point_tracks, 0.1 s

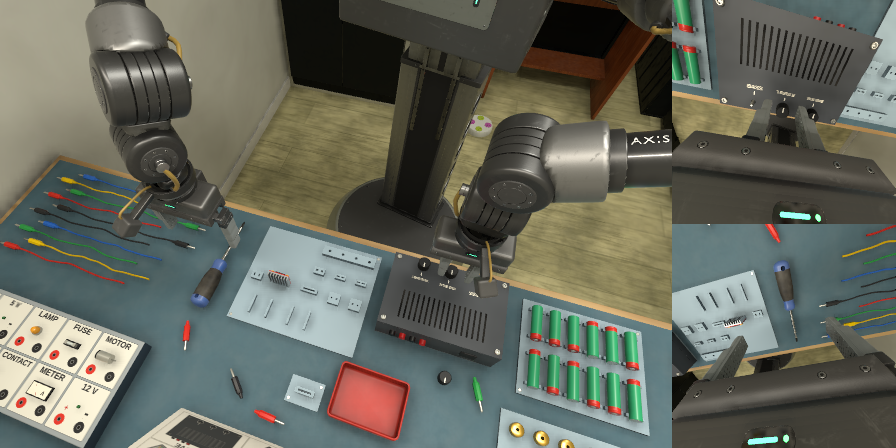R -227 11 653, 2 52 85, -95 -26 18, 110. L 205 81 657, 1 53 85, -95 -27 18, 34. Base. Camera 719, -2 -53 -85
0: (174.5, 186.3, 0.551)
1: (235.4, 239.6, 0.641)
2: (167.3, 219.3, 0.664)
10: (475.9, 235.3, 0.555)
11: (439.3, 266.0, 0.662)
12: (471.0, 275.1, 0.652)
base: (0.000, 0.000, 0.000)

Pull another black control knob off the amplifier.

0: (174.4, 186.4, 0.551)
1: (235.3, 239.7, 0.641)
2: (167.3, 219.4, 0.664)
10: (472.6, 231.3, 0.575)
11: (437.6, 261.5, 0.682)
12: (468.4, 270.3, 0.672)
